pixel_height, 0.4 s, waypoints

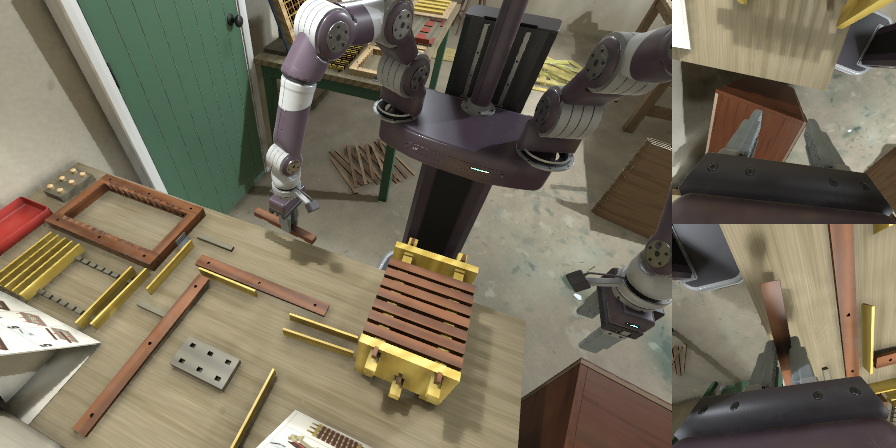R -115 719 631, -3 100 0, -51 -2 -86, 20. L 471 590 275, 0 100 0, 37 0 93, 60. Base. Camera 845, 1 75 66, 100 -2 0

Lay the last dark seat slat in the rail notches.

R329213218499495502480 L589327254500500500500 B500500500
